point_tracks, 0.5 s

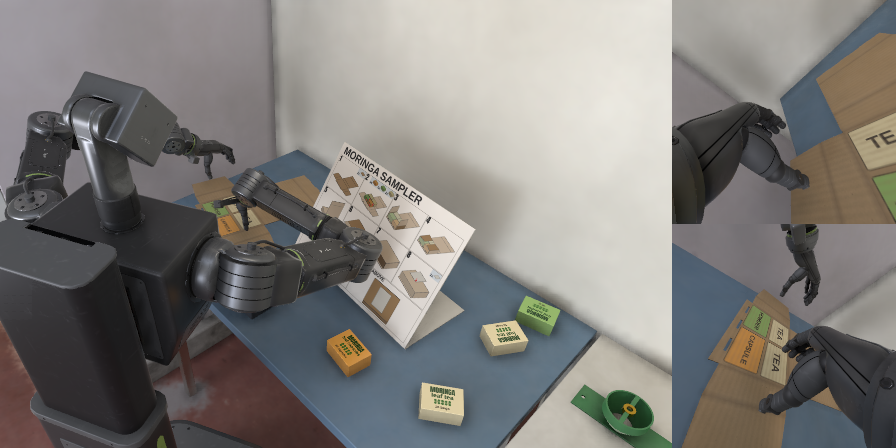R -244 -22 1391, -7 72 69, -25 -68 69, 70, tips 13 -2 104, 18 81 105, 3 81 105, -10 81 102, -23 80 90. L -341 -166 1559, 14 66 74, -70 59 -41, 70, tips 13 2 105, 18 -80 105, 3 -81 105, -10 -82 102, -23 -81 90. Base. Camera 1709, 4 -79 -62
0: (240.3, 179.6, 1.308)
1: (245.2, 226.6, 1.360)
2: (240.7, 203.7, 1.422)
3: (0.013, -0.002, 0.104)
4: (0.018, 0.081, 0.105)
5: (0.003, 0.081, 0.105)
6: (-0.010, 0.081, 0.102)
7: (-0.023, 0.080, 0.090)
10: (207.2, 135.2, 1.470)
11: (207.9, 175.5, 1.540)
12: (231.7, 158.8, 1.577)
13: (0.013, 0.002, 0.105)
14: (0.018, -0.080, 0.105)
15: (0.003, -0.081, 0.105)
16: (-0.010, -0.082, 0.102)
17: (-0.023, -0.081, 0.090)
base: (0.000, 0.000, 0.000)

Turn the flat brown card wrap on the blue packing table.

0: (240.6, 193.8, 1.331)
1: (245.5, 239.5, 1.382)
2: (241.1, 216.4, 1.445)
3: (0.013, -0.002, 0.105)
7: (-0.024, 0.082, 0.089)
10: (208.0, 148.4, 1.492)
11: (208.5, 187.6, 1.562)
12: (232.1, 170.8, 1.599)
14: (0.018, -0.081, 0.106)
17: (-0.024, -0.082, 0.089)
